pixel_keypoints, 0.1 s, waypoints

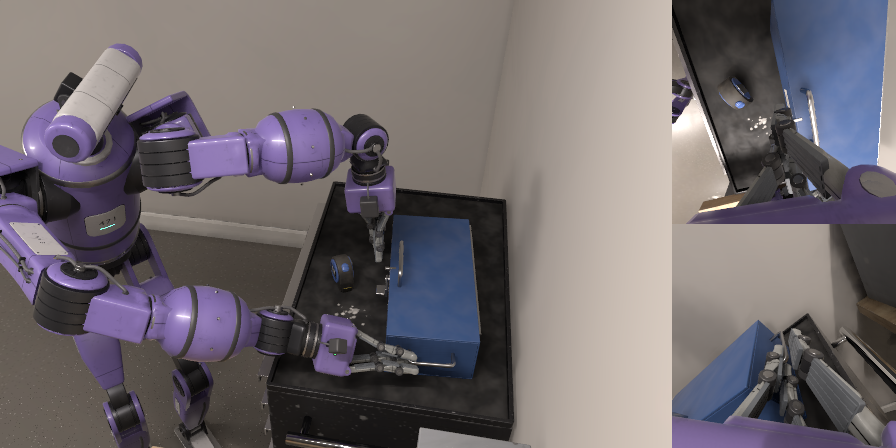R 126 247 1146, 97 23 13, -23 97 5, 3. L 85 41 1269, 14 79 60, 98 -5 -17, 0. Camera 1955, 0 -78 -63

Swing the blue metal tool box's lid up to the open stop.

R505681500568693501566708501 L547442498566519488538521493
